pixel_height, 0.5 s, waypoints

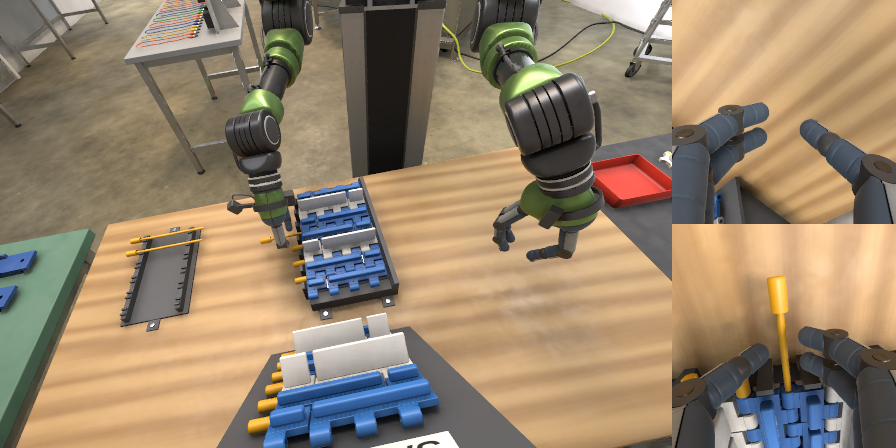R -170 532 422, -2 100 9, -17 -9 98, 24, tips 0 -21 145, 12 20 146, -12 20 147. L 270 454 302, -7 100 6, 76 9 -64, 25, tips 0 22 145, 12 -20 146, -12 -21 147. Base. Camera 576, -8 77 64, 100 10 0

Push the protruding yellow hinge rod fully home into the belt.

R248242043500500499501t500501500i500500500m500500500 L520246121500500500501t500500500i500500500m500500500 B500500500
